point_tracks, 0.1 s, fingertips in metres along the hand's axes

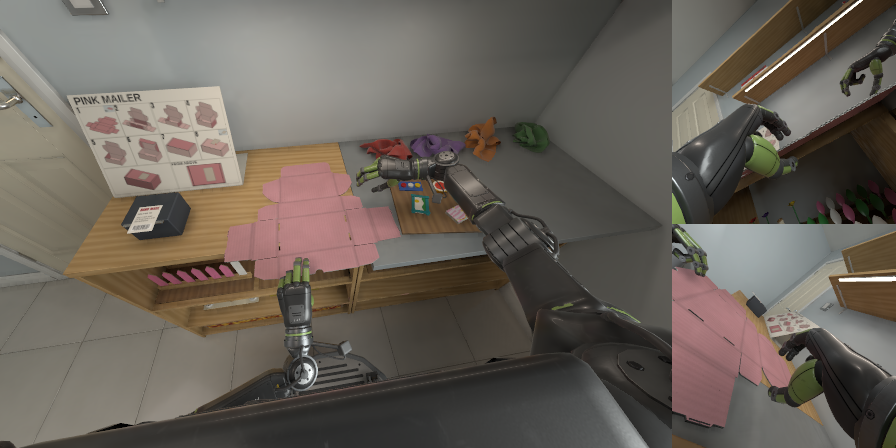R 100 -121 701, -63 29 72, -78 -29 -56, 52, tips 15 13 125, 24 80 125, 6 80 126, -10 40 66, -21 39 60. L -84 120 589, -8 -56 82, 5 82 56, 35, tips 15 -22 125, 24 -71 125, 6 -72 126, -10 -40 66, -21 -39 60. Base. Head -8 52. Camera 542, 0 -62 -79
0: (398.7, 166.1, 0.615)
1: (374.6, 188.7, 0.721)
2: (358.6, 179.9, 0.681)
3 thumb: (0.015, 0.013, 0.125)
4 index: (0.024, 0.080, 0.125)
5 middle: (0.006, 0.080, 0.126)
6 ring: (-0.010, 0.040, 0.066)
7 little: (-0.021, 0.039, 0.060)
10: (300.9, 308.6, 0.490)
11: (304.3, 275.9, 0.605)
12: (301.6, 261.1, 0.574)
13 thumb: (0.015, -0.022, 0.125)
14 index: (0.024, -0.071, 0.125)
15 middle: (0.006, -0.072, 0.126)
16 ring: (-0.010, -0.040, 0.066)
17 little: (-0.021, -0.039, 0.060)
base: (0.000, 0.000, 0.000)
head: (-0.141, 0.906)

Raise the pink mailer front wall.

0: (398.7, 166.1, 0.615)
1: (374.6, 188.6, 0.721)
2: (358.5, 179.8, 0.681)
7 little: (-0.021, 0.039, 0.059)
10: (300.9, 308.7, 0.490)
11: (304.1, 275.2, 0.603)
12: (301.7, 262.0, 0.575)
13 thumb: (0.015, -0.026, 0.124)
14 index: (0.024, -0.069, 0.125)
15 middle: (0.006, -0.070, 0.125)
16 ring: (-0.010, -0.041, 0.066)
17 little: (-0.021, -0.039, 0.059)
